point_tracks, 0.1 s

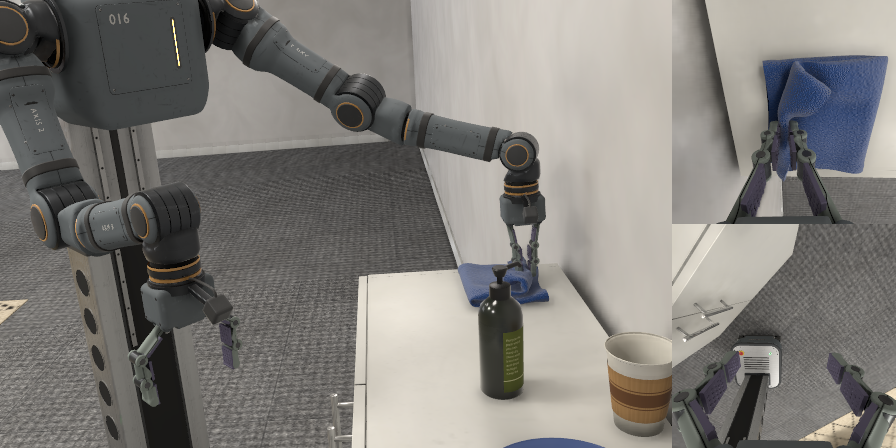R -182 205 905, 8 95 30, -74 26 -62, 106. L 369 84 1377, 12 96 26, -99 10 9, 10. Camera 565, -8 -95 -30
0: (178.6, 296.6, 0.869)
1: (233.2, 364.0, 0.944)
2: (148.1, 403.5, 0.865)
10: (521.4, 206.6, 1.346)
11: (516.8, 266.7, 1.378)
12: (532.4, 265.2, 1.376)

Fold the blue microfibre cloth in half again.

0: (178.9, 296.9, 0.868)
1: (233.7, 364.2, 0.944)
2: (148.6, 403.9, 0.865)
10: (522.2, 206.5, 1.344)
11: (511.4, 267.3, 1.378)
12: (539.6, 264.6, 1.373)
